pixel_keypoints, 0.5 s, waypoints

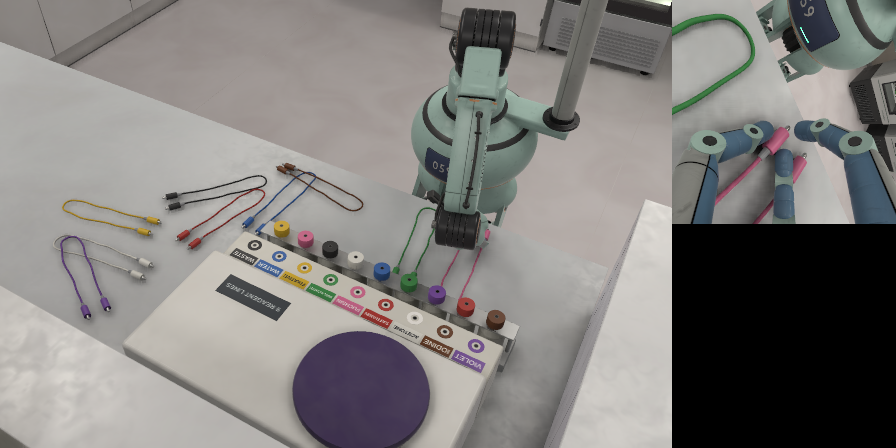R 292 6 1433, 27 -1 96, 93 -25 -26, 23, tips 0 -20 147, 17 10 147, -17 10 147. Base. Camera 1027, 1 -71 -70

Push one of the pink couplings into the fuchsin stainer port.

R626503501624506500637501502t500509500i493496500m507496500 B500500500
